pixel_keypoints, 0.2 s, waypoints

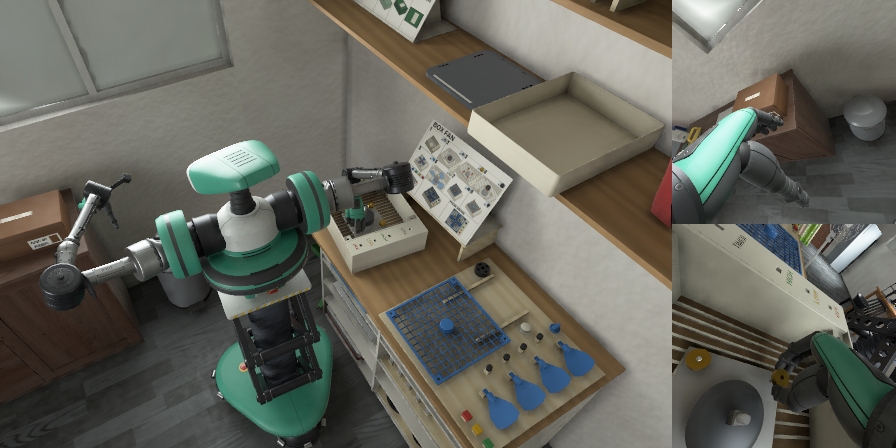R 92 11 1929, 0 67 74, 14 74 -66, 19, tips 14 28 124, 23 62 125, 7 62 125, -10 43 56, -22 42 51. L -779 -23 1607, 0 67 74, 77 48 -43, 96, tips 15 12 123, 21 -106 124, 4 -106 125, -13 -107 122, -28 -104 102. Base. Camera 2271, -1 -67 -74

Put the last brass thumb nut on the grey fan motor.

R522473501521500498522507503t501512497i499493498m499496498r500499500l500500500 L258450500
